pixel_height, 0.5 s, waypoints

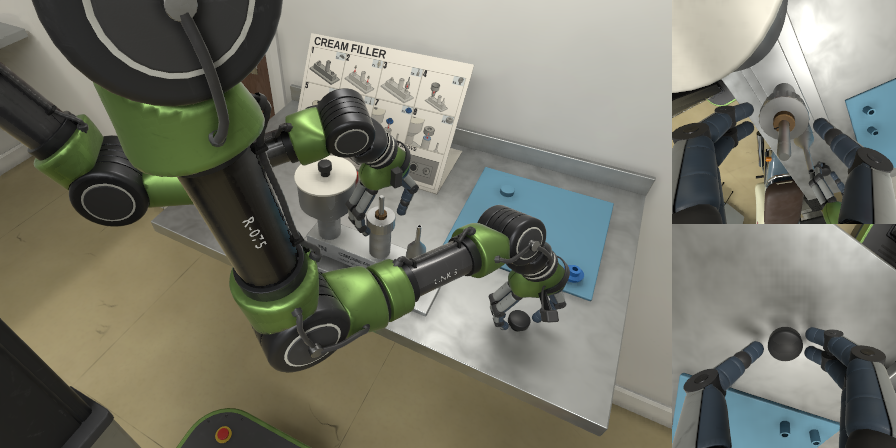R 302 725 464, 0 100 0, -100 0 -4, 45, tips 0 -31 145, 12 32 147, -12 30 146. L 59 594 601, 0 100 0, 88 0 47, 66, tips 0 42 145, 12 -41 146, -12 -41 146. Base. Camera 754, -3 71 70, 100 4 0

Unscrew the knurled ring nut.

R520316029500500500513t500493501i500506500m500507500 L381217154500500499501t500500500i500500500m500500500 B500500500
